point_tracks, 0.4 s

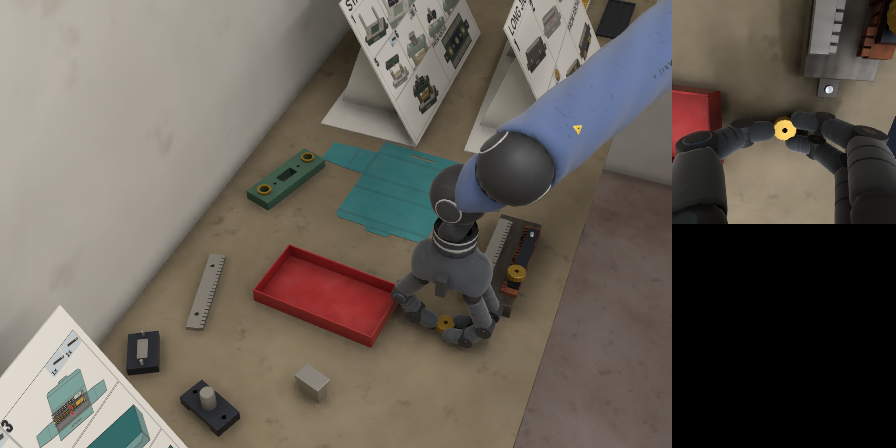R 158 153 1251, 1 72 69, 92 27 -29, 14, tips 0 -22 159, 15 17 161, -15 13 160. Base. Camera 987, -1 -72 -69
0: (449.8, 271.6, 1.168)
1: (431.9, 323.8, 1.256)
2: (454.2, 331.0, 1.246)
3: (0.000, -0.022, 0.159)
4: (0.015, 0.017, 0.161)
5: (-0.015, 0.013, 0.160)
base: (0.000, 0.000, 0.000)

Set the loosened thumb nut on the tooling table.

0: (449.5, 274.0, 1.171)
1: (436.2, 327.3, 1.257)
2: (449.3, 331.5, 1.251)
3: (0.000, -0.014, 0.155)
4: (0.015, 0.007, 0.156)
5: (-0.015, 0.010, 0.158)
